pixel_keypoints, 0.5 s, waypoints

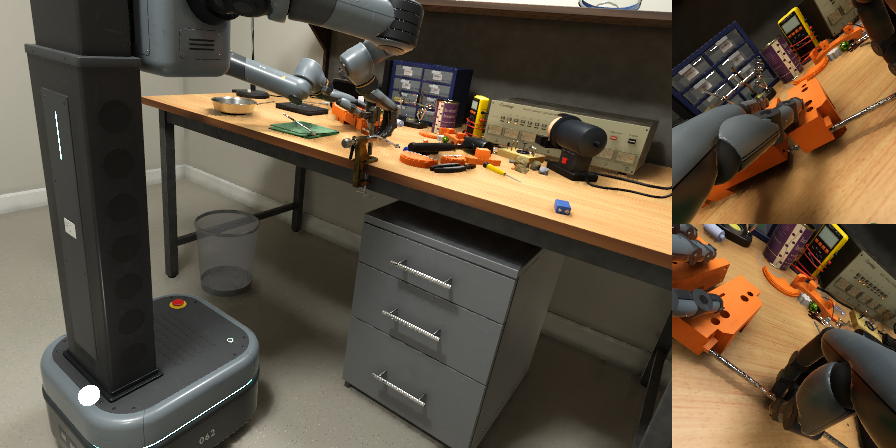R 121 -267 1379, -11 92 38, 92 -5 39, 1, tips 17 38 122, 24 55 123, 6 55 124, -13 54 120. L 42 -314 1509, 16 86 49, -83 39 -41, 46, tips 70 -89 86, 34 -145 94, 6 -156 97, -22 -148 93. Camera 1044, 10 -92 -38

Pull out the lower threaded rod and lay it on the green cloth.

R541301500534363502537364498t502513495i500497499m500493497r500498499 L506304503501365502520355506t510513505i500499498m500500501r500500500
